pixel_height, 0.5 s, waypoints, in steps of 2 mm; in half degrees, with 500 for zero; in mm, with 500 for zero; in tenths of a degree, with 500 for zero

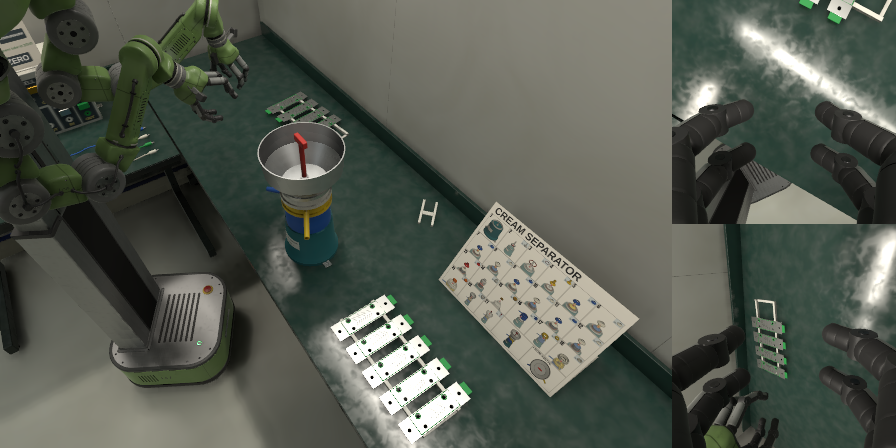R -328 696 1019, 49 77 40, -60 64 -48, 56, tips 19 -36 146, 18 36 147, -18 36 147, -18 -35 147. L -356 788 1284, 9 98 19, 90 0 -43, 44, tips 19 30 147, 18 -30 146, -18 -30 146, -18 30 147. Base. Camera 1919, -2 77 64, 100 2 0

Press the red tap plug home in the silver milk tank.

R221102609500500500501t500500500i500500500m500501500r500500500 L233079565500500500501t500500500i500500500m500501500r500500500 B500500500
